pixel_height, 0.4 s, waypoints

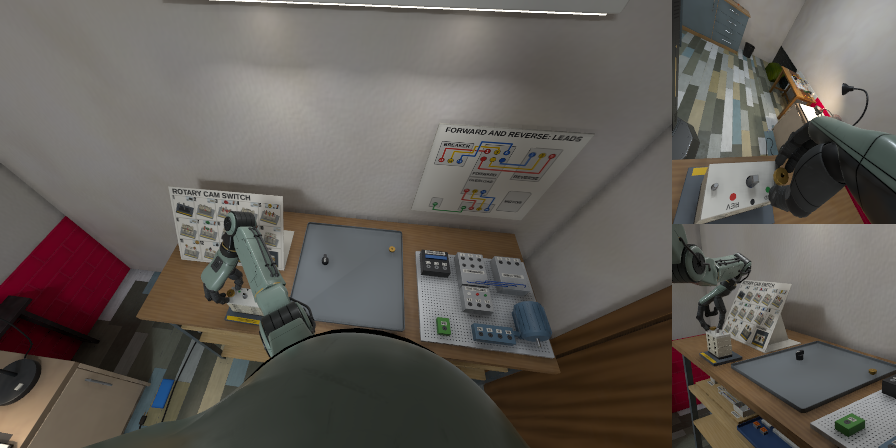R -342 842 372, 0 100 0, -72 0 -70, 30, tips 19 31 149, 31 81 150, 9 81 150, -13 48 79. Base. Camera 952, 0 79 61, 100 0 0

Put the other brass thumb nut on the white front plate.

R228287133500500500499t500500500i500501500m500500500r500500500
